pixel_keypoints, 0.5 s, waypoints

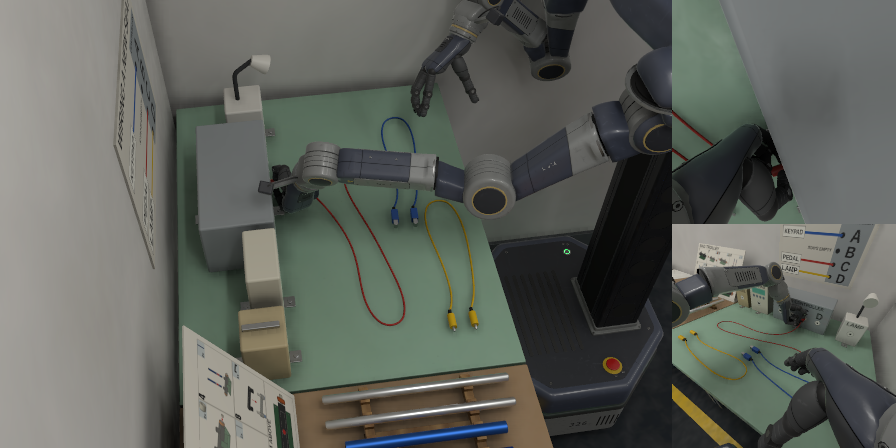R 232 -248 1713, 18 92 36, -95 26 -19, 96, tips 15 -12 123, 21 106 124, 4 106 125, -13 107 122, -28 104 102. L -127 -88 1701, -50 -40 77, -11 -85 -51, 2, tips 14 -35 106, 18 -59 109, 6 -45 63, -10 -43 56, -22 -42 51. Base. Camera 1306, -2 -64 -77

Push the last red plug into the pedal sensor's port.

R603235500636311500585330500t500500500 L478471470449425469451448474t501509500i499490499m500502508r500502505l501502504 B500500500
